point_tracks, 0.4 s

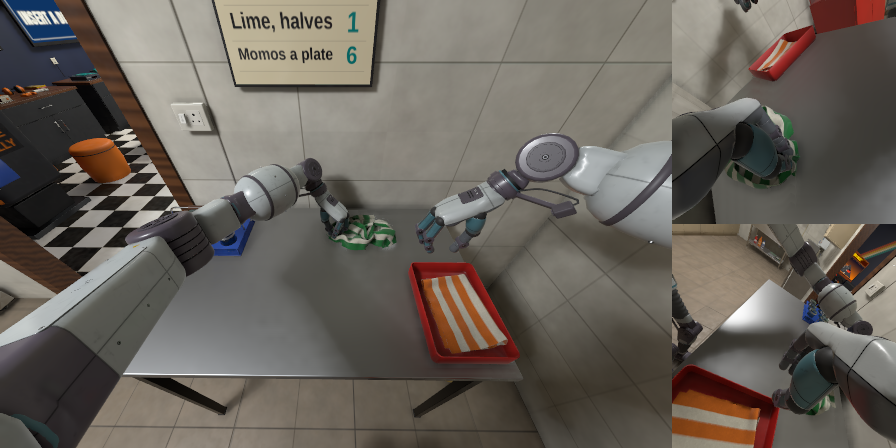R 263 53 552, 1 73 68, -100 -6 7, 38, tips 21 29 153, 29 87 154, 6 87 154. L -6 34 868, -1 73 68, -90 -30 31, 0, tips 21 -45 154, 30 -62 155, 5 -61 154. Base. Head 0 43. Camera 1500, 0 -73 -68
0: (460.0, 206.4, 0.470)
1: (453.8, 245.2, 0.550)
2: (429.6, 243.7, 0.554)
3: (0.021, 0.029, 0.153)
4: (0.029, 0.087, 0.154)
5: (0.006, 0.087, 0.154)
10: (333.4, 207.7, 0.786)
11: (331.1, 231.0, 0.871)
12: (335.7, 232.6, 0.865)
13: (0.021, -0.045, 0.154)
14: (0.030, -0.062, 0.155)
15: (0.005, -0.061, 0.154)
base: (0.000, 0.000, 0.000)
head: (0.000, 0.750)

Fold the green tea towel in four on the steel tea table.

0: (459.8, 206.3, 0.470)
1: (453.7, 245.1, 0.550)
2: (429.5, 243.6, 0.554)
10: (321.8, 208.9, 0.740)
11: (320.8, 233.5, 0.824)
12: (325.7, 235.0, 0.819)
13: (0.025, -0.080, 0.139)
14: (0.028, -0.039, 0.144)
15: (0.007, -0.051, 0.149)
